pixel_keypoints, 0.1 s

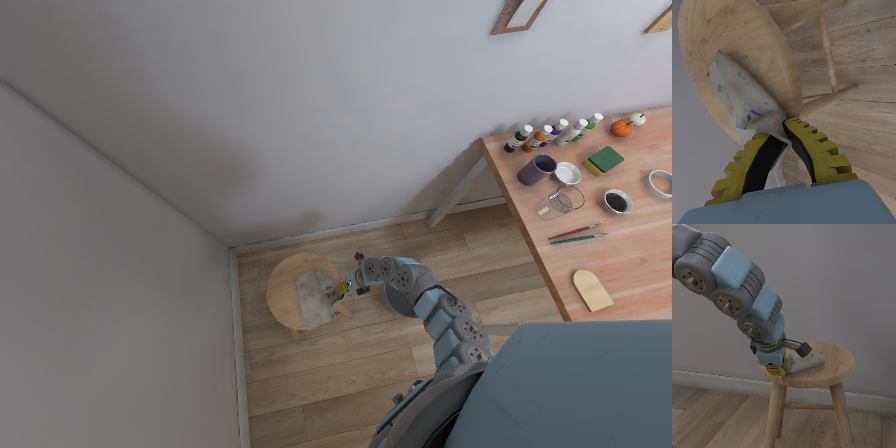R 21 247 990, -53 48 70, 78 -4 62, 0. Base. Camera 1481, 0 -36 -93

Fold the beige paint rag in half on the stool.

R530579516506596508508595502 B500500500
